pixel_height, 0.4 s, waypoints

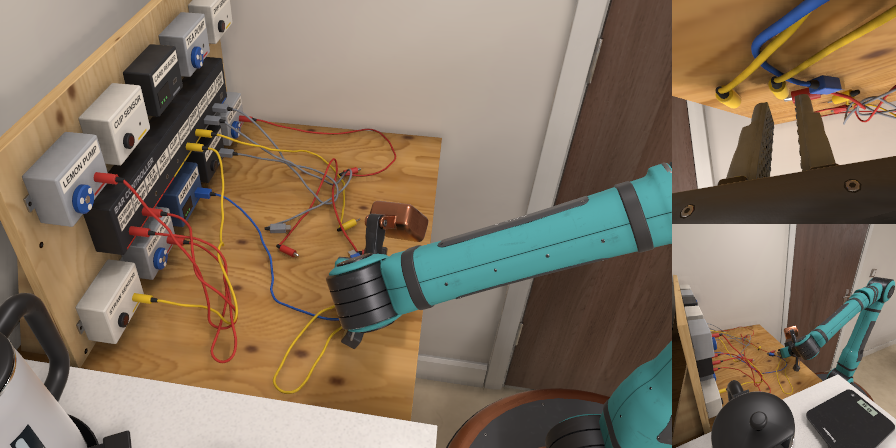R 62 707 721, 13 59 79, -99 0 16, 19. Camera 738, -1 65 76, 100 1 0

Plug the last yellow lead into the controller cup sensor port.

R380269023499502500500
